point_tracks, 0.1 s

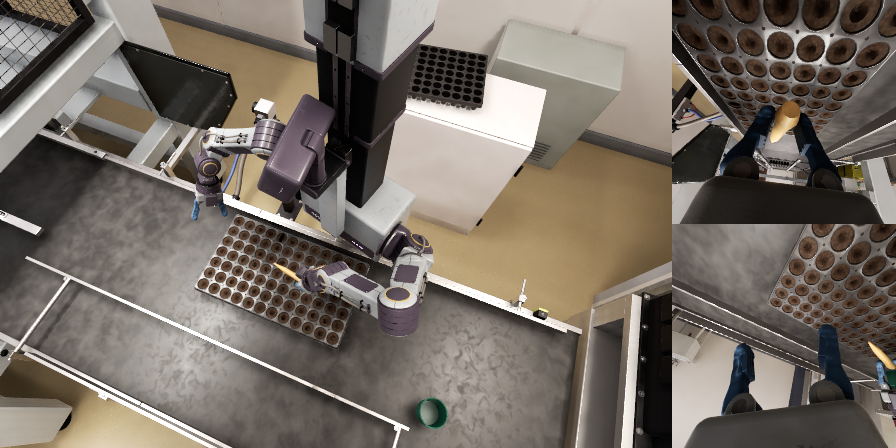R -384 -31 1160, -17 77 62, 90 -13 42, 72. L -102 176 1181, -37 17 91, -56 75 -36, 19. Base. Camera 1266, 0 -44 -90
0: (207.3, 179.7, 1.086)
1: (192.7, 214.7, 1.141)
2: (224.1, 210.9, 1.179)
10: (314.7, 278.6, 1.072)
11: (298.4, 285.0, 1.174)
12: (305.8, 274.9, 1.188)
base: (0.000, 0.000, 0.000)

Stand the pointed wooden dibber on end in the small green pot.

0: (206.8, 180.6, 1.087)
1: (192.5, 216.1, 1.139)
2: (223.6, 211.5, 1.181)
10: (316.4, 280.5, 1.067)
11: (302.3, 284.6, 1.173)
12: (306.1, 279.4, 1.181)
